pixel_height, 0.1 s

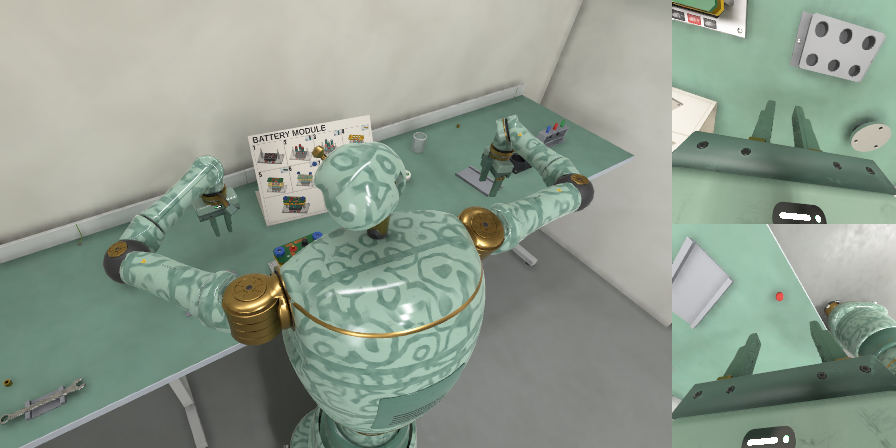R 517 832 1020, -1 100 0, 14 0 -99, 70. L -308 824 796, 0 100 0, -87 0 -49, 25. Base. Camera 966, 1 71 71, 100 -2 0

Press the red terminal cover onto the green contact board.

R490189108501500499500 L202228142500500501500 B500500500
